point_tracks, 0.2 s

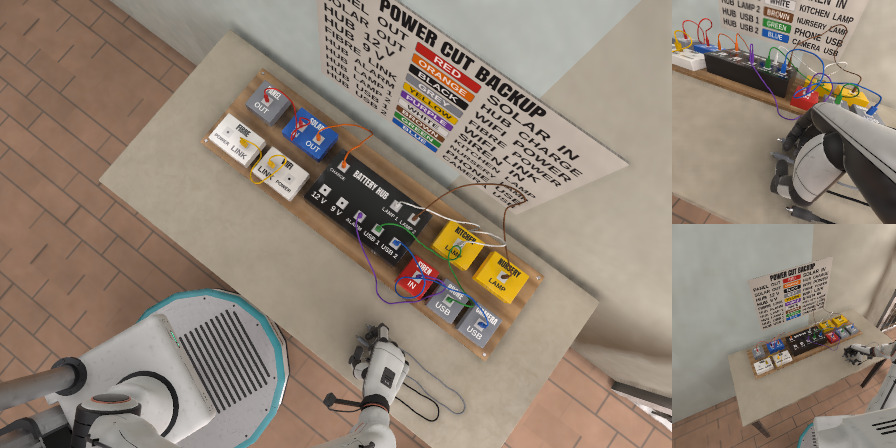R 72 313 1238, -26 -13 96, 60 -79 5, 7, tips 24 46 155, 25 88 157, 9 62 106, -14 57 94, -30 56 84. Base. Camera 1277, 0 -15 -99
0: (378.3, 360.0, 1.124)
1: (359.3, 345.4, 1.237)
2: (365.4, 337.1, 1.239)
3: (0.024, 0.046, 0.155)
4: (0.025, 0.088, 0.157)
5: (0.009, 0.062, 0.106)
6: (-0.014, 0.057, 0.094)
7: (-0.030, 0.056, 0.084)
base: (0.000, 0.000, 0.000)

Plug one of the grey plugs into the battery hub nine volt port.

0: (378.3, 359.2, 1.128)
1: (359.5, 344.6, 1.242)
2: (365.6, 336.5, 1.244)
4: (0.024, 0.088, 0.156)
7: (-0.030, 0.055, 0.084)
